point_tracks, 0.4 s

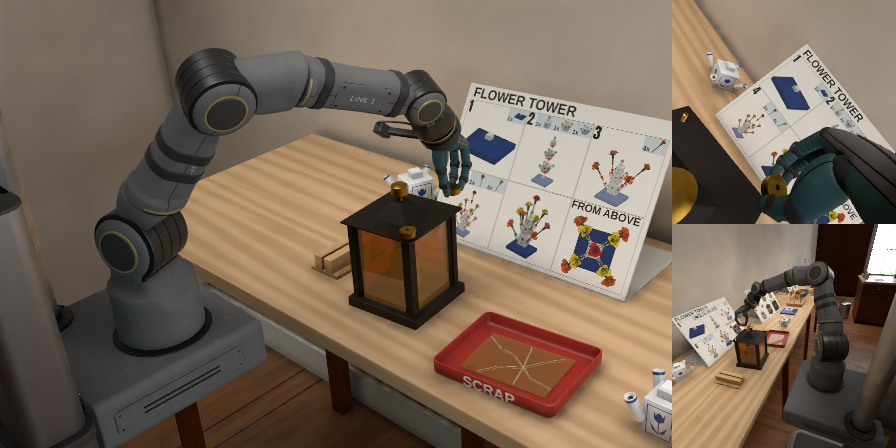R 191 -63 1397, 10 88 45, 59 -42 69, 18, tips 13 21 104, 20 51 105, 5 52 106. Base. Camera 793, -10 -89 -45
0: (448.6, 115.4, 1.342)
1: (445.9, 189.1, 1.384)
2: (457.2, 180.1, 1.410)
3: (0.013, 0.021, 0.104)
4: (0.020, 0.051, 0.105)
5: (0.005, 0.052, 0.106)
base: (0.000, 0.000, 0.000)

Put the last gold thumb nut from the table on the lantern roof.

0: (392.8, 101.4, 1.395)
1: (395.0, 171.2, 1.441)
2: (400.3, 165.9, 1.458)
3: (0.013, 0.036, 0.100)
4: (0.019, 0.045, 0.103)
5: (0.005, 0.044, 0.103)
